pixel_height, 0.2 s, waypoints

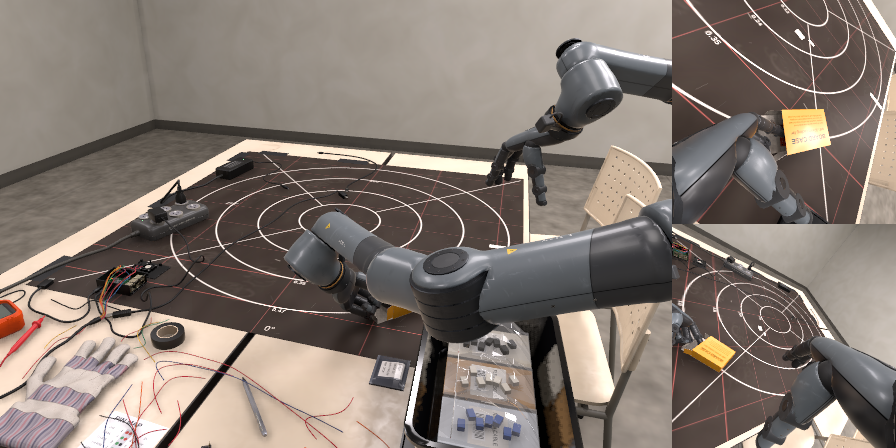R 339 344 904, 0 100 0, -45 0 89, 96, tips 17 -13 122, 29 106 124, 6 107 125, -18 107 121. L 110 570 861, 92 40 -8, 24 -70 -67, 71, tips 17 13 122, 29 -105 124, 6 -44 75, -13 -41 67. Camera 619, 0 42 91, 100 0 0

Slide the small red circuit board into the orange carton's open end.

R516187275 L394299051492496492501t500500500i500500500m500500500r500500500
